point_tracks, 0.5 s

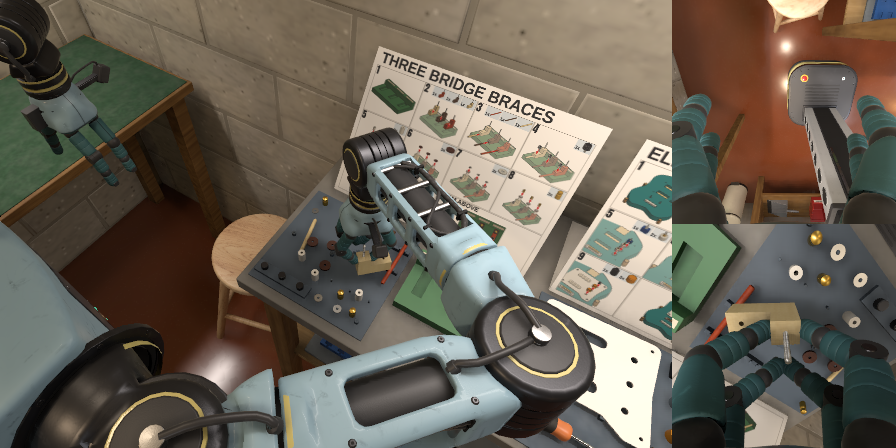R 45 42 732, -3 59 81, -98 14 -13, 15, tips 19 -15 130, 19 17 131, -19 4 130, -19 -6 130. L -404 -113 696, -2 59 81, 86 43 -29, 112, tips 19 66 131, 19 -66 131, -19 -66 131, -19 66 131. Base. Camera 1553, 2 -59 -81
0: (366.8, 204.1, 0.635)
1: (370.6, 245.4, 0.734)
2: (351.0, 248.4, 0.730)
3: (0.019, -0.015, 0.130)
4: (0.019, 0.017, 0.131)
5: (-0.019, 0.004, 0.130)
6: (-0.019, -0.006, 0.130)
10: (53.9, 94.6, 0.599)
11: (119.4, 170.7, 0.677)
12: (64.7, 140.3, 0.715)
13: (0.019, 0.066, 0.131)
14: (0.019, -0.066, 0.131)
15: (-0.019, -0.066, 0.131)
16: (-0.019, 0.066, 0.131)
base: (0.000, 0.000, 0.000)

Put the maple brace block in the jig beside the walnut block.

0: (405.2, 199.2, 0.632)
1: (399.1, 246.5, 0.725)
2: (390.0, 239.7, 0.733)
3: (0.019, 0.007, 0.118)
4: (0.019, -0.019, 0.109)
5: (-0.019, -0.028, 0.105)
6: (-0.019, 0.026, 0.107)
10: (53.8, 94.6, 0.599)
11: (119.3, 170.8, 0.677)
12: (64.6, 140.3, 0.715)
